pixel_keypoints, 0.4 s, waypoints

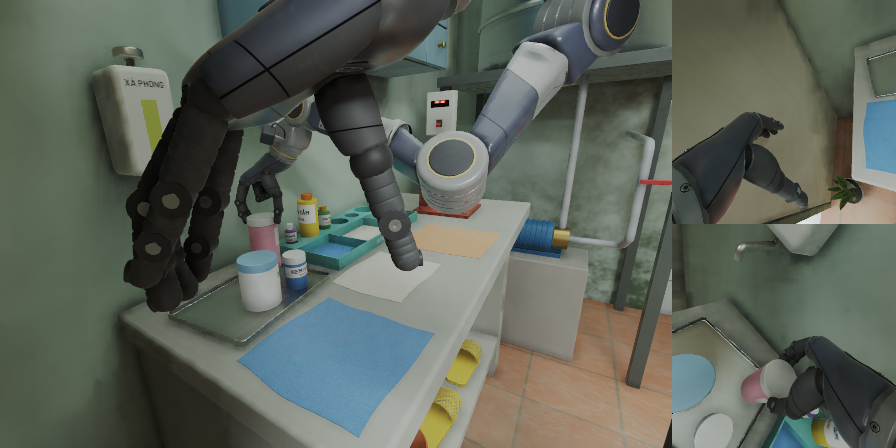R -157 -15 689, 5 96 29, -94 -5 33, 53, tips 15 12 124, 24 81 125, 6 80 125, -9 40 59, -21 40 54. L -20 19 177, 6 96 29, 100 -7 4, 96, tips 15 12 123, 21 -106 124, 4 -106 125, -13 -107 122, -28 -104 102. Base. Camera 312, -5 -96 -29

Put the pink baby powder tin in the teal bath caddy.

R452378545469461543446460541t502524496i499486498m500489497r499501497l500501498 L439171497568538498355562498 B500500500
